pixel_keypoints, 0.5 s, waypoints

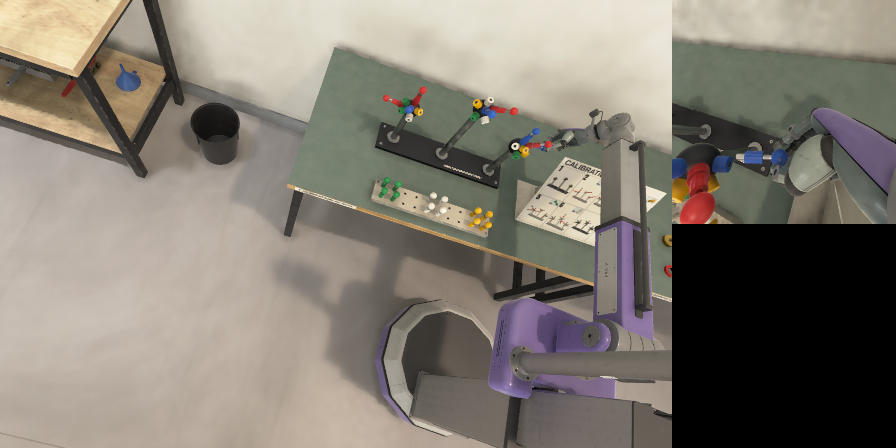R 794 -290 1407, -81 53 26, -1 -46 89, 16, tips 14 31 122, 25 62 123, 5 62 122, -8 29 64, -17 31 56. Base. Camera 1960, 20 -33 -92

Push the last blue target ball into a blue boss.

R735364505706393509703390500t504530486i496483494m500486494r500499499l501500501 B500500500
